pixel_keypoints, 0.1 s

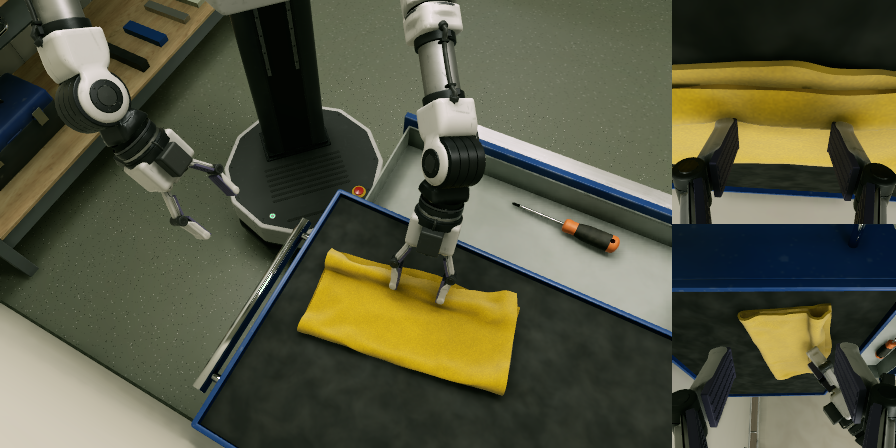R -177 -20 763, 55 59 59, 43 -80 41, 68. L 129 99 819, -13 84 52, 94 28 -20, 62. Camera 1766, -5 -48 -88

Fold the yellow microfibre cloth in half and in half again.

R318397500 L597499508
